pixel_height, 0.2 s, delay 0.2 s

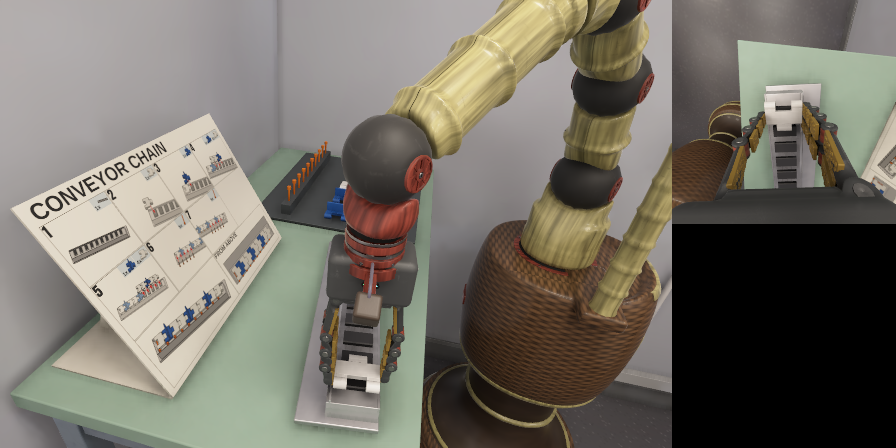R 55 407 344, 0 100 0, -100 0 10, 57. Camera 485, 3 51 86, 100 -6 0

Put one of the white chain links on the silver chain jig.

R357367069500500500488
